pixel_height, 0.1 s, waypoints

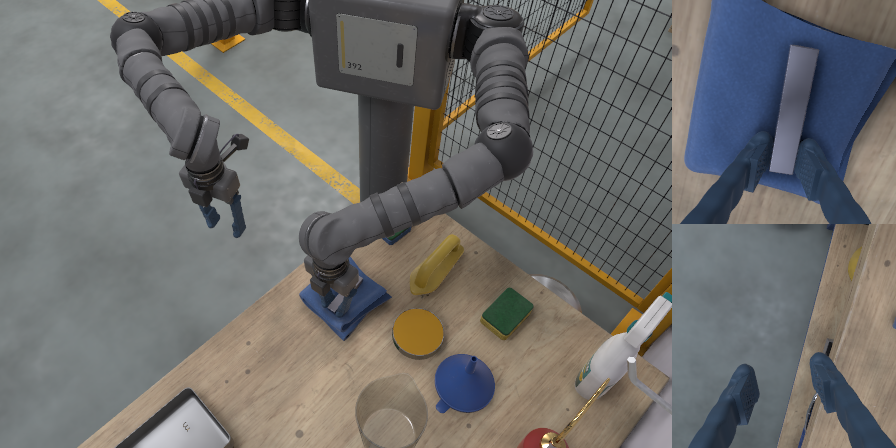R -265 917 653, 0 100 0, 91 0 -41, 45. L -51 1053 537, 0 100 0, 79 0 -62, 21. Camera 1086, -4 82 57, 100 5 0

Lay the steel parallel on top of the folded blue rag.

R225222169499501500500 L334303033500499501512
